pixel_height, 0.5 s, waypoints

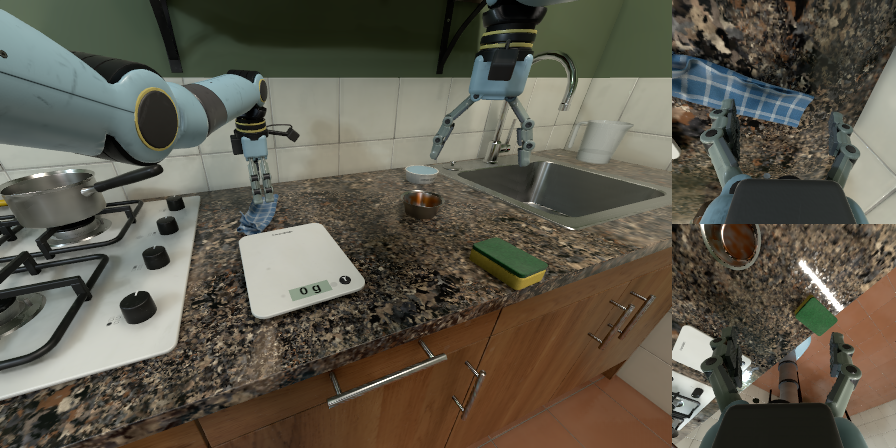R 228 118 430, 0 100 0, 91 0 -41, 104. L -191 248 628, -4 99 12, -37 -12 92, 104. Head 24 29. Camera 289, 0 48 88, 100 0 0

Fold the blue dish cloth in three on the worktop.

R475160170 L259183066495564503500
